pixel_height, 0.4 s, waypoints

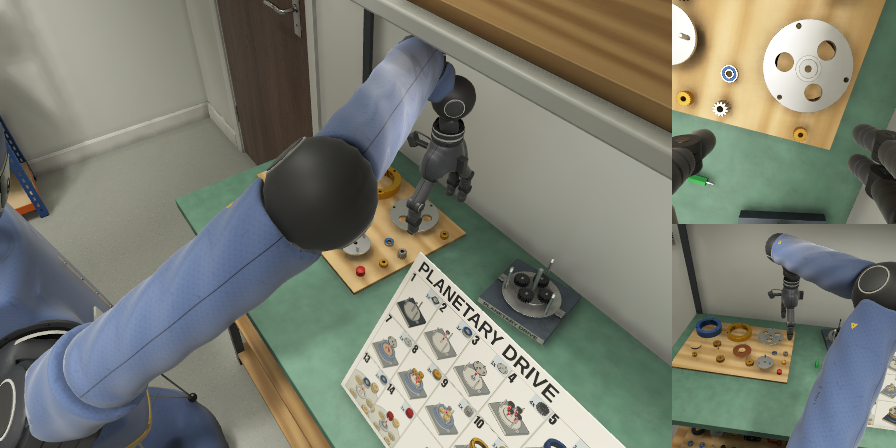R 197 735 778, 0 100 0, 72 0 70, 124, tips 0 -74 177, 15 72 178, -15 72 178. Base. Camera 844, -1 71 71, 100 2 0

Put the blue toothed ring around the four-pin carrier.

R387172096501476500501t500500500i500500500m500500500 B500500500
